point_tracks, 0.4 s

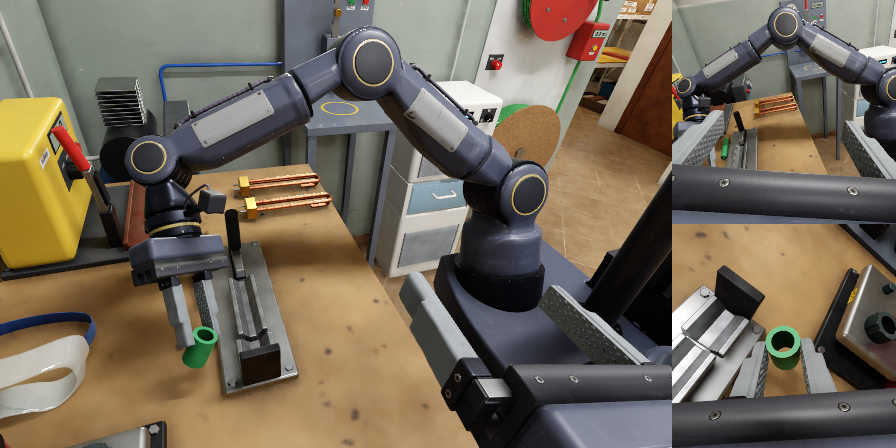R -172 136 485, 28 95 -14, -50 2 -86, 30. L 108 53 265, -23 -50 83, 94 12 33, 110. Camera 492, 7 -80 -59
0: (176.4, 239.9, 0.501)
1: (212.9, 326.7, 0.506)
2: (180.6, 337.2, 0.463)
10: (652.1, 488.7, 0.165)
11: (562.7, 305.2, 0.286)
12: (409.4, 294.0, 0.243)

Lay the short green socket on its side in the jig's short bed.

0: (176.3, 231.3, 0.492)
1: (208.0, 320.9, 0.498)
2: (189.9, 327.5, 0.459)
10: (651.8, 488.8, 0.165)
11: (562.5, 305.3, 0.286)
12: (409.1, 294.1, 0.243)
